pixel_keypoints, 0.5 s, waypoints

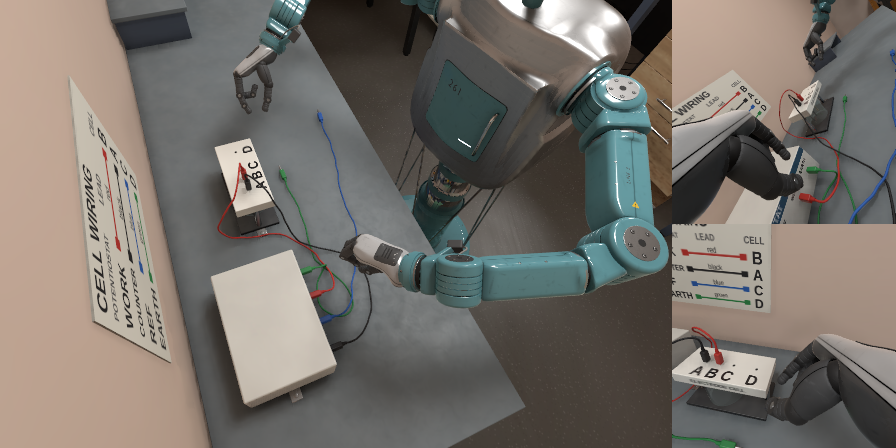R -193 -283 907, 9 91 42, -98 16 -15, 12, tips 15 27 124, 15 66 126, 6 43 74. L 38 75 728, -36 32 88, 81 58 12, 13, tips 15 -27 125, 15 -66 125, 7 -44 74. Base. Camera 1711, 6 -50 -87

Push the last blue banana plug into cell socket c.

R449248533458307585445310585t500500500i500500500m500500500 L547531500524562499512549500t500500500i500500500m500500500 B500500500
